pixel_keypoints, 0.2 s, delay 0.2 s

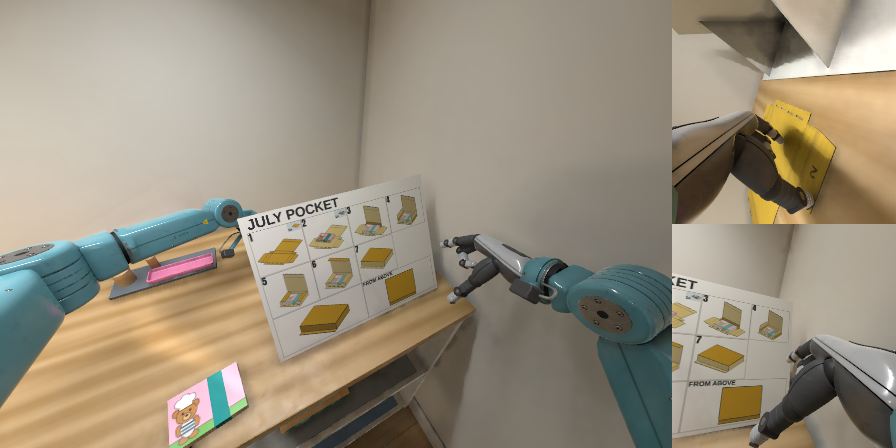R 225 89 453, -48 47 74, 14 -79 60, 72, tips 15 -12 123, 16 105 124, 6 44 74. L -172 67 708, -7 47 88, -99 10 -13, 55, tips 16 2 124, 15 -94 125, 6 -43 74. Base. Head 12 38. Camera 507, 0 -79 -62

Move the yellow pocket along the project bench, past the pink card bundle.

R674527494614593502608536492t500506501i500490501m500500500 L435513491428540492455535495t500501500i499498501m500500500 B500500500 E499500
